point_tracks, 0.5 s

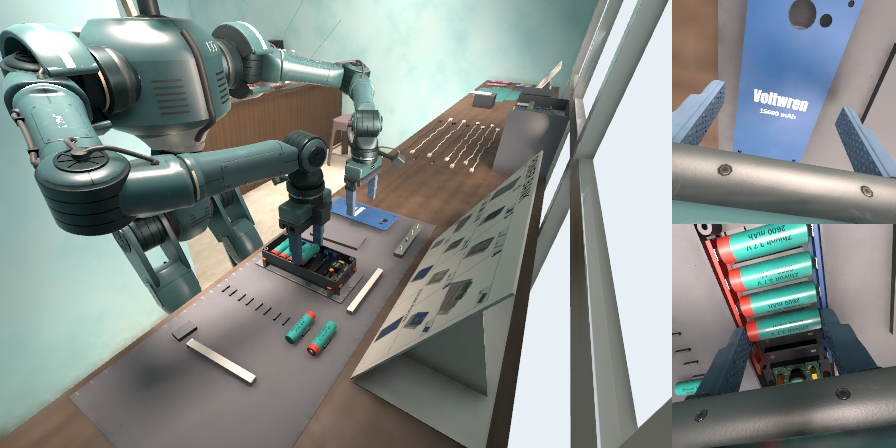R -58 50 663, -2 84 54, 52 -46 72, 64. L 68 -58 861, -1 84 55, -55 45 -70, 100. Base. Camera 462, 2 -84 -54
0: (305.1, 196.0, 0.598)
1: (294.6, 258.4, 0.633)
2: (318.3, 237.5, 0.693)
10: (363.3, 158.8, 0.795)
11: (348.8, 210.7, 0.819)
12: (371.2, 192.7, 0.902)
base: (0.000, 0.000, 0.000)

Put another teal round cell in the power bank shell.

0: (305.1, 196.7, 0.599)
1: (292.3, 261.1, 0.628)
2: (320.2, 236.4, 0.700)
